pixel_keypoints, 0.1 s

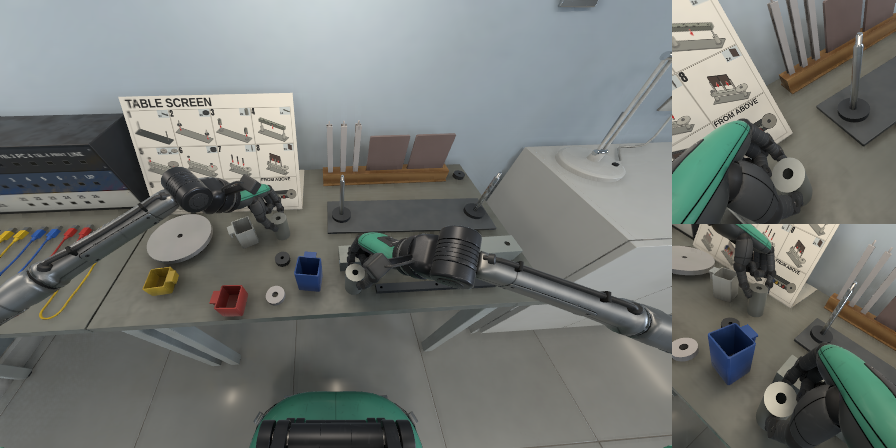R 41 103 467, -32 69 65, -35 -72 60, 19, tips 15 22 124, 16 69 125, 6 43 69, -10 40 61, -21 39 55. L -147 -11 561, 34 65 69, -17 76 -63, 19, tips 15 -22 124, 16 -69 126, 6 -44 69, -10 -40 61, -21 -40 56. Base. Head 0 38. Camera 481, 0 -65 -76

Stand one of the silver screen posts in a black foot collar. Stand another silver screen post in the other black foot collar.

R544515499522579509516564490t501511497i501488497m500500497r500501497l500501498 L412437500439498508442486492t501489498i501513497m500500497r500500497l500500498
